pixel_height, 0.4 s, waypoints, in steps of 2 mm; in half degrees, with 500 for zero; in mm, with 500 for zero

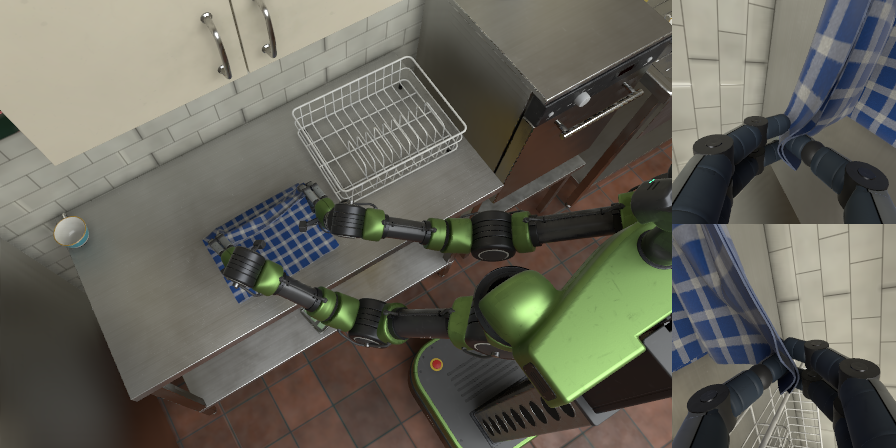R -113 1299 677, -54 32 78, -11 -94 31, 0, tips 0 -4 145, 12 7 148, -12 3 146. L -335 1300 527, -57 48 67, 31 88 -36, 0, tips 0 8 145, 12 -4 147, -12 -4 146. Camera 2360, -2 91 41, 100 3 0

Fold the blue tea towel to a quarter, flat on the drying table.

R308198514490503495500t500522488i500481491m500483491 L222251514492499495500t500479488i500518491m500516492
